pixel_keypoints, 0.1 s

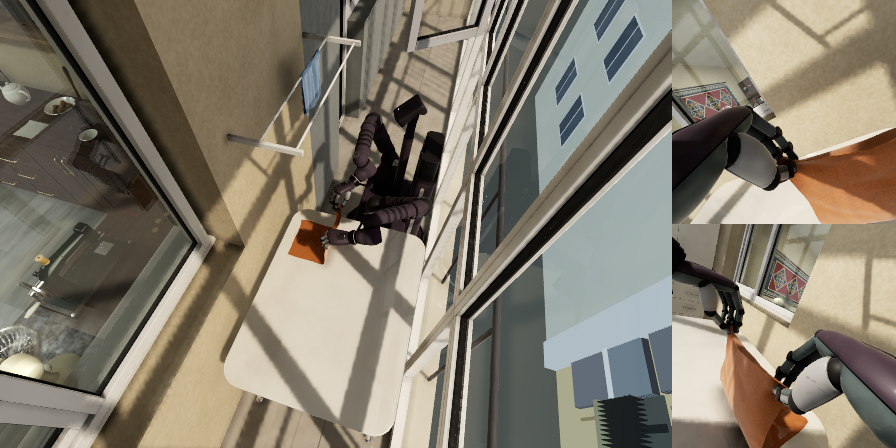R 12 -76 1675, -27 85 45, -84 2 -54, 0, tips 14 39 139, 22 46 142, 4 47 141, -13 42 136, -27 44 121. L -41 81 1560, -47 34 82, 88 30 37, 0, tips 15 -36 140, 23 -46 142, 4 -45 140, -13 -42 136, -27 -44 121. Camera 2304, 0 -56 -83

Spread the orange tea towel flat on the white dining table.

R515456514511487518508487519t503515494i498488493m500495497 L509524519501536520497534521t502481493i496513494m500504498
